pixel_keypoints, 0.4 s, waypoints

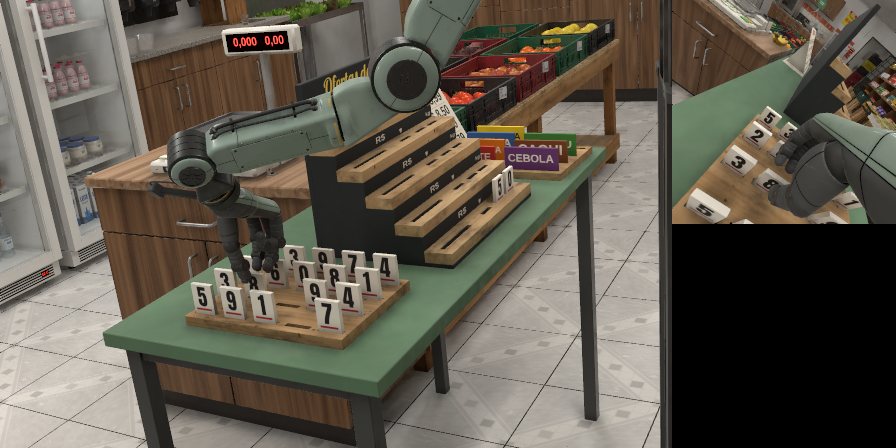R -142 74 1494, 13 94 32, 52 -34 79, 28, tips 20 33 149, 31 80 150, 8 80 150, -13 48 80. Base. Camera 1391, -13 -94 -32

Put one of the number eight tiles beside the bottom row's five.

R406473502410579504424564501t500500500i500500500r500501499
